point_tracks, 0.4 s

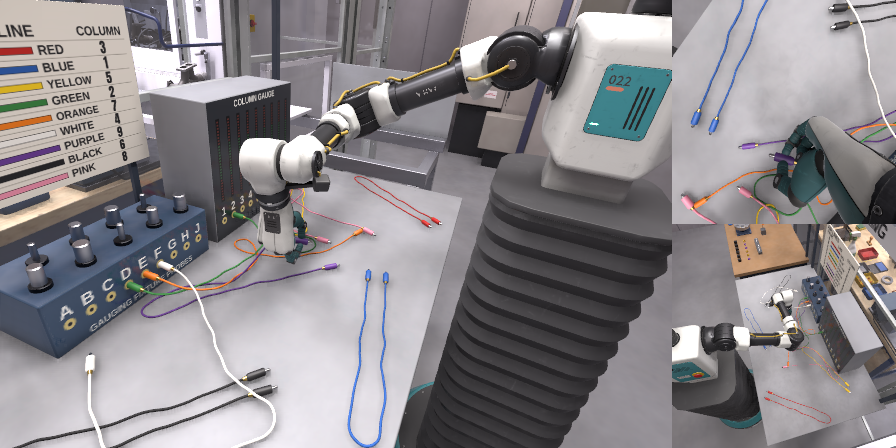R -74 40 801, 29 23 93, -21 96 -17, 2, tips 17 34 106, 18 57 108, 6 45 62, -10 43 56, -22 42 51. Base. Camera 515, 8 -87 -48
0: (275.7, 229.7, 0.689)
1: (301.6, 236.7, 0.803)
2: (299.2, 246.6, 0.799)
3: (0.017, 0.034, 0.106)
4: (0.018, 0.057, 0.108)
5: (0.006, 0.045, 0.062)
6: (-0.010, 0.043, 0.056)
7: (-0.022, 0.042, 0.051)
base: (0.000, 0.000, 0.000)

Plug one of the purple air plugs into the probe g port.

0: (264.8, 227.5, 0.672)
1: (296.8, 240.8, 0.780)
2: (291.8, 249.2, 0.777)
3: (0.018, 0.039, 0.104)
4: (0.019, 0.051, 0.105)
5: (0.006, 0.045, 0.063)
6: (-0.011, 0.043, 0.056)
7: (-0.021, 0.041, 0.051)
